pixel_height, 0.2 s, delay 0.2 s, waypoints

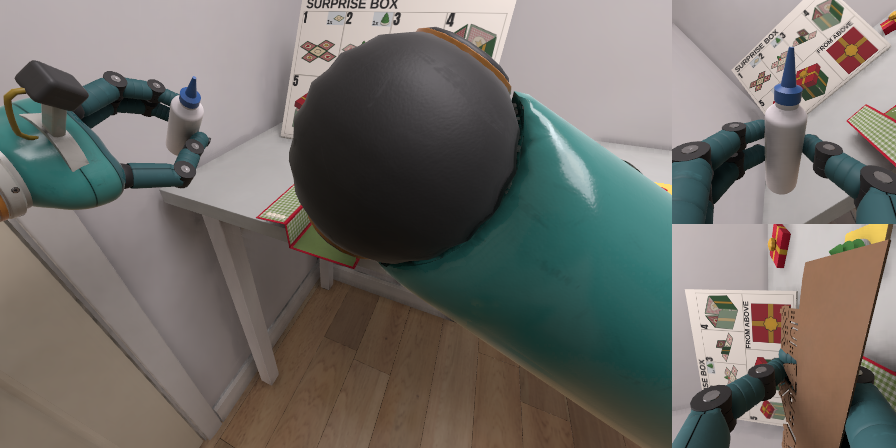R 107 125 292, 37 35 86, -8 93 -35, 0, tips 0 -4 145, 12 4 146, -12 4 146. L -166 104 305, 42 9 90, 63 69 -36, 25, tips 0 22 145, 12 -20 147, -12 -21 146. Base. Head 0 38. Camera 253, 0 62 79, 100 0 0

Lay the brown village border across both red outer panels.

R383158114500502500501t500503499i500496498m500499499 L171122149487497470485t500494498i500506498m500503499 B500500500
